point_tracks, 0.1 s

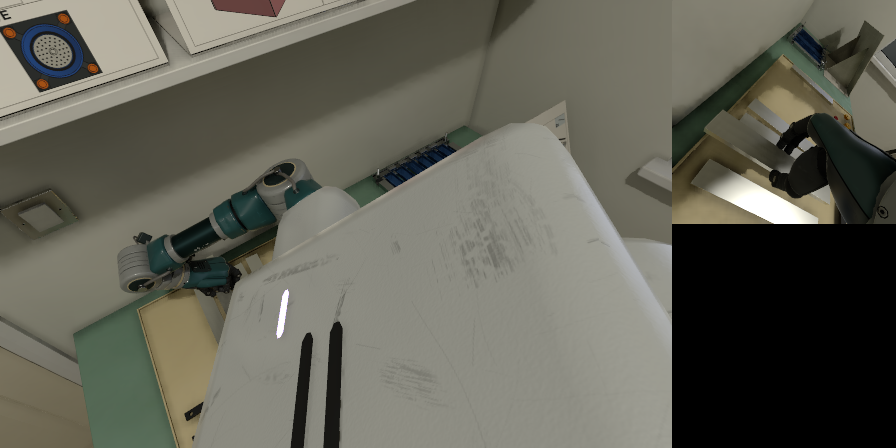R -276 153 852, 7 65 76, 83 -45 31, 29, tips 15 24 124, 23 69 125, 7 69 126, -10 42 56, -22 42 51. Base. Camera 1649, -7 -65 -76
0: (203.0, 258.1, 0.761)
1: (210.8, 291.8, 0.845)
2: (229.9, 281.4, 0.860)
3: (0.015, 0.024, 0.124)
4: (0.023, 0.069, 0.125)
5: (0.007, 0.069, 0.126)
6: (-0.010, 0.042, 0.056)
7: (-0.022, 0.042, 0.051)
base: (0.000, 0.000, 0.000)

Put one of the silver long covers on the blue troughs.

0: (220.3, 247.8, 0.775)
1: (229.2, 280.5, 0.860)
2: (242.2, 273.4, 0.871)
3: (0.016, 0.039, 0.121)
4: (0.022, 0.062, 0.124)
5: (0.006, 0.061, 0.123)
6: (-0.011, 0.043, 0.056)
